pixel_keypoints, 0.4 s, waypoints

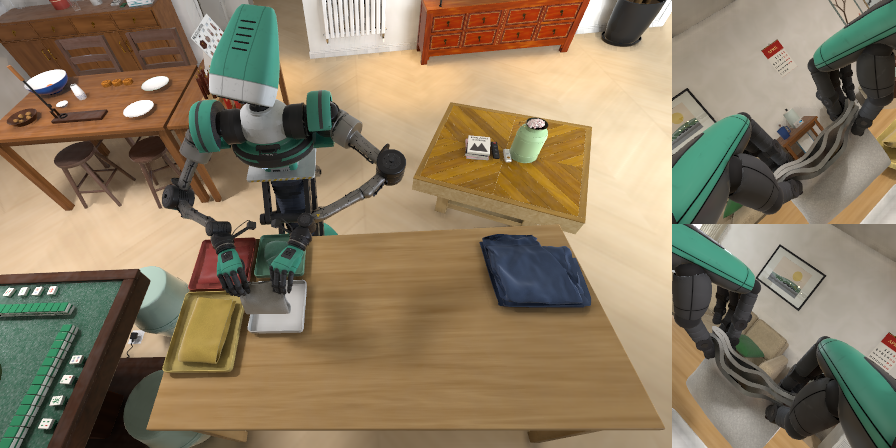R -276 205 1003, 33 91 25, 25 17 -95, 7, tips 16 25 125, 18 47 124, 4 47 125, -12 47 122, -28 49 110. L -181 198 996, -19 94 30, 38 -21 90, 6, tips 17 -26 125, 21 -48 125, 4 -47 126, -12 -47 121, -28 -49 110. Base. Camera 1108, -9 -61 -79

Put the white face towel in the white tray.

R404573566417619560417622569t501525492i502490496m501494497r500500500l500500500 L452571565448618558445621567t500475492i499511495m501506497r500499500l500500499 B500500500
